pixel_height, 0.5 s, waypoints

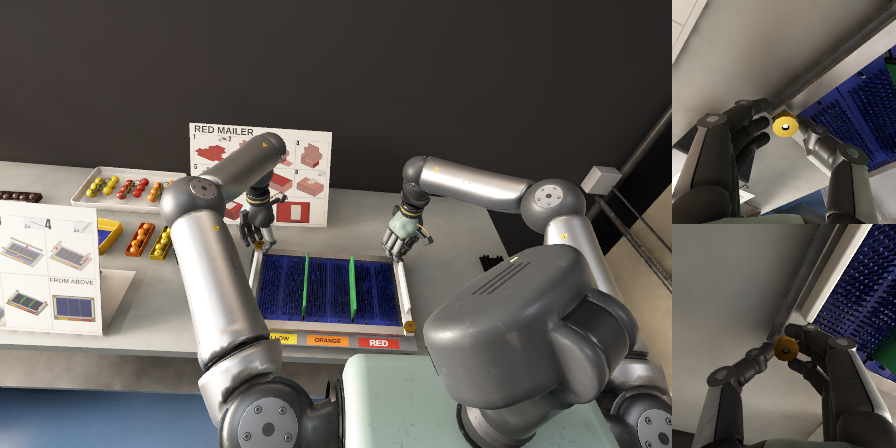R 266 762 716, 1 100 -7, -85 -3 -52, 23, tips 0 -19 145, 23 10 145, 0 22 148, -23 11 145. L -132 763 713, 0 100 -7, 71 -5 -70, 33, tips 0 26 145, 23 -24 146, 0 -25 147, -23 -24 146. Base. Camera 806, 7 68 73, 99 -11 0

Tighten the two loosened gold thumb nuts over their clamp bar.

R398252044500500500485t500506498i500500500m500490497r500500500 L259243043500508500479t500493500i500507500m500508499r500506500 B500500500
